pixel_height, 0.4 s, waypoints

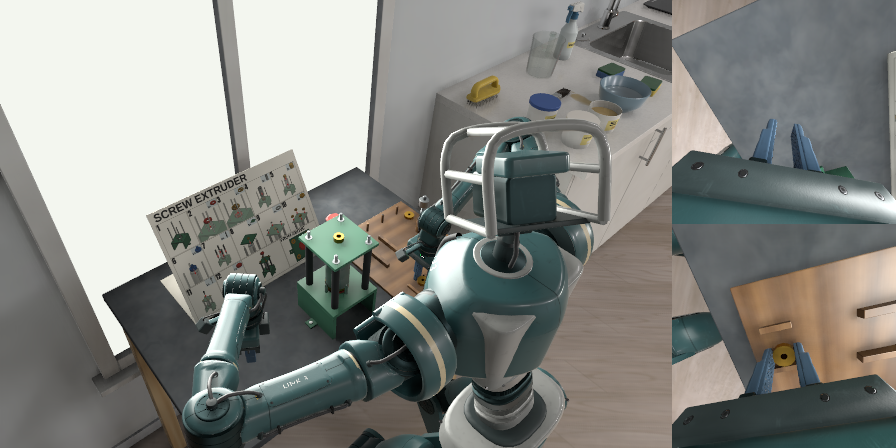R 254 1076 951, -1 100 1, -65 -1 76, 28. L -164 1006 675, -1 100 1, -13 -1 99, 22. Base. Camera 1090, 1 68 73, 100 -2 0

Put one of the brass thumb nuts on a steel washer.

R423274033500500500473 L250350085 B500500500
